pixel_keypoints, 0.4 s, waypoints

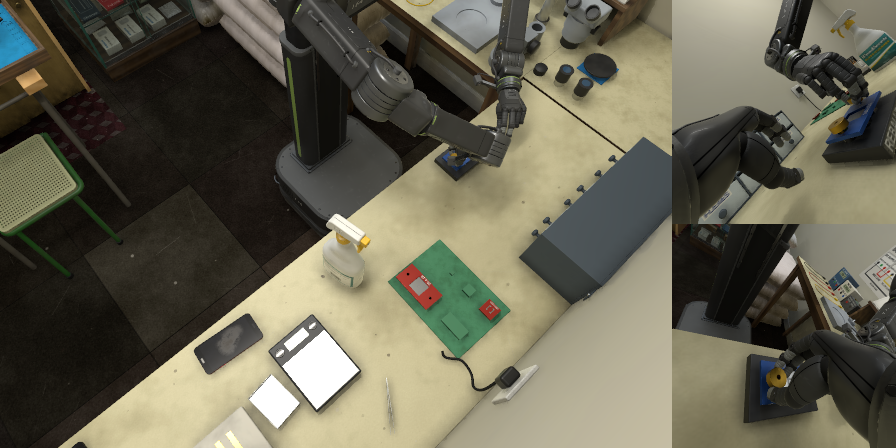R 314 -176 1228, -1 43 90, -13 -90 42, 21, tips 12 21 105, 20 55 105, 5 53 106, -8 34 55, -18 33 50. L 441 -239 1248, -5 94 34, 5 -33 94, 38, tips 13 -14 105, 20 -65 105, 5 -64 105, -8 -34 55, -18 -33 50. Base. Camera 1903, 0 -43 -90

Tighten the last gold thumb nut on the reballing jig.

R630358499617404503619394496t503522494i499492498m500493497r500500497l501500498 L672295500661362503667367497t501500500i499500500r500500500l500500499 B500500500
